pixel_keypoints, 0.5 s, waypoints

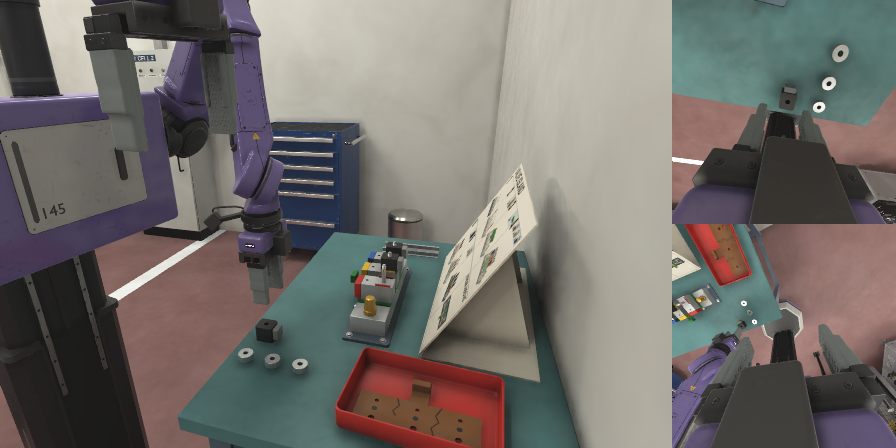R -138 -86 362, 2 94 35, -47 32 -82, 94. L -123 119 737, 2 93 36, -30 35 -89, 47. Base. Camera 468, -2 -94 -35

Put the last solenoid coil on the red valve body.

R324133501 L425566535422666534438636531 B500500500
